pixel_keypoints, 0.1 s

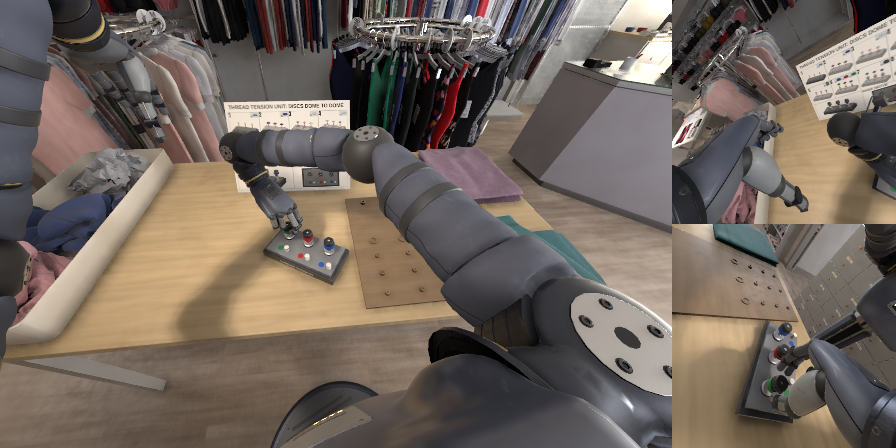R -133 0 616, 0 67 74, 78 46 -42, 33, tips 15 23 124, 24 71 125, 6 71 125, -10 40 66, -21 39 60. L -305 -178 386, 0 67 74, 47 65 -59, 96, tips 15 12 123, 21 -106 124, 4 -106 125, -13 -107 122, -28 -104 102. Base. Camera 543, 0 -67 -74

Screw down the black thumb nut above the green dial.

R443448500445493497457505503t500504500i500497500m500496500r500500499l500500499 L271209500 B500500500
